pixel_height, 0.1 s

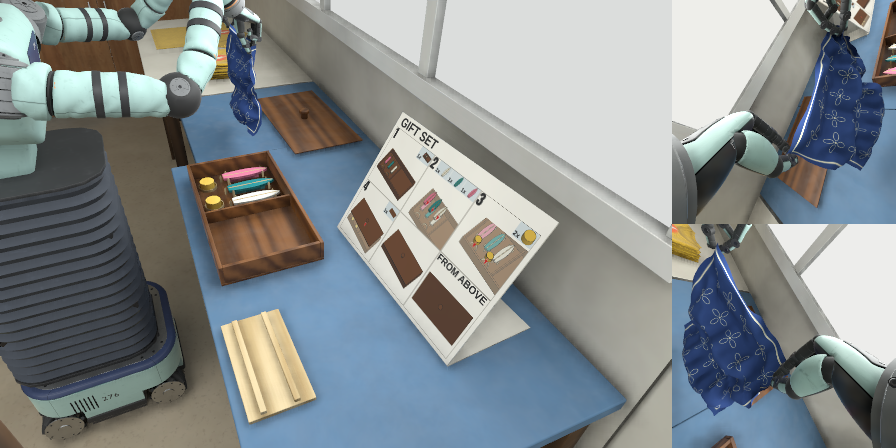R -213 379 1201, -1 100 -1, 67 1 74, 0, tips 13 35 103, 15 43 104, 6 38 53. L -304 378 1423, 0 100 0, -99 0 14, 0, tips 13 -33 103, 14 -44 104, 5 -38 52. Base. Camera 677, 1 62 79, 100 -2 0

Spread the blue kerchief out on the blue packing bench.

R257053281501500499500t501509497i501490496m500500500 L236028280501500499500t500491497i501508497m500500501 B500500500
